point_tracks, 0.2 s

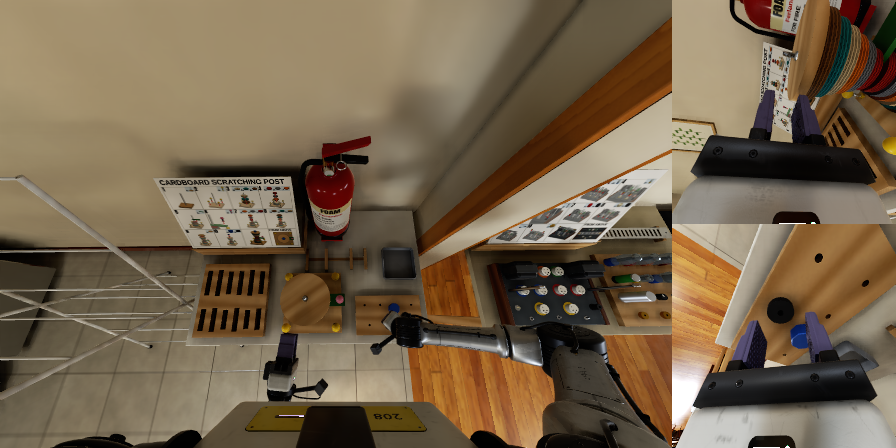R 200 357 790, -3 32 95, -72 -67 20, 50. L -124 304 593, 9 -93 36, 1 36 93, 24. Base. Head 0 69. Camera 914, 0 -36 -93
0: (402.3, 328.3, 0.677)
1: (399.2, 331.8, 0.783)
2: (384.1, 316.8, 0.797)
10: (280.1, 392.2, 0.550)
11: (289.8, 336.9, 0.614)
12: (286.4, 338.8, 0.573)
base: (0.000, 0.000, 0.000)
head: (0.001, 1.201)

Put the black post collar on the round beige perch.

0: (401.1, 326.3, 0.688)
1: (399.4, 331.4, 0.791)
2: (384.2, 316.5, 0.809)
10: (280.0, 392.2, 0.550)
11: (289.7, 336.9, 0.614)
12: (286.3, 338.9, 0.573)
